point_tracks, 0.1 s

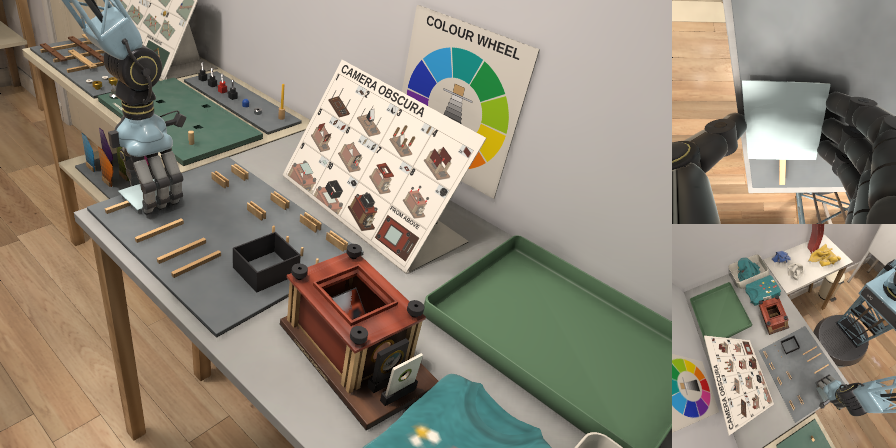R -402 -74 1286, -8 82 57, 67 47 -57, 81, tips 0 -52 176, 30 51 178, 0 52 178, -30 51 178. Camera 768, 10 -80 -59
0: (140.9, 138.0, 1.217)
1: (135.4, 178.3, 1.315)
2: (158.7, 198.9, 1.257)
3: (0.000, -0.052, 0.176)
4: (0.030, 0.051, 0.178)
5: (0.000, 0.052, 0.178)
6: (-0.030, 0.051, 0.178)

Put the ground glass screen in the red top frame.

0: (140.7, 130.3, 1.205)
1: (136.5, 172.7, 1.298)
2: (157.2, 190.2, 1.250)
3: (0.000, -0.046, 0.175)
4: (0.030, 0.047, 0.178)
5: (0.000, 0.048, 0.178)
6: (-0.030, 0.048, 0.178)
